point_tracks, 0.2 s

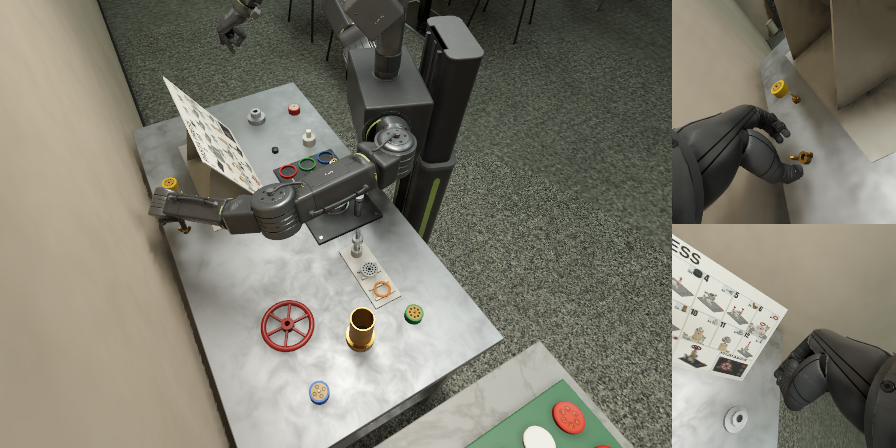R -310 -525 1148, 0 60 80, -99 10 -7, 0, tips 18 37 68, 14 41 105, 5 37 62, -8 34 55, -19 32 50. L -444 -9 1084, 0 60 80, 58 65 -49, 40, tips 13 -13 105, 20 -66 105, 5 -66 105, -8 -34 55, -17 -33 50. Base. Camera 916, 0 -60 -80
0: (223.0, 7.5, 1.051)
1: (235.9, 49.1, 1.148)
2: (229.2, 49.5, 1.147)
3: (0.018, 0.037, 0.068)
4: (0.014, 0.041, 0.105)
5: (0.005, 0.037, 0.062)
6: (-0.008, 0.034, 0.055)
7: (-0.019, 0.032, 0.050)
10: (164.3, 192.1, 0.988)
11: (183.7, 226.8, 1.070)
12: (175.6, 213.2, 1.099)
13: (0.013, -0.013, 0.105)
14: (0.020, -0.066, 0.105)
15: (0.005, -0.066, 0.105)
16: (-0.008, -0.034, 0.055)
17: (-0.017, -0.033, 0.050)
base: (0.000, 0.000, 0.000)

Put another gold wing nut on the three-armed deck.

0: (222.9, 7.6, 1.051)
1: (235.8, 49.1, 1.148)
2: (229.1, 49.5, 1.147)
4: (0.014, 0.040, 0.105)
5: (0.005, 0.037, 0.063)
10: (166.8, 195.1, 1.001)
11: (184.5, 229.0, 1.084)
12: (178.3, 216.0, 1.111)
13: (0.013, -0.015, 0.105)
14: (0.020, -0.064, 0.105)
15: (0.005, -0.064, 0.105)
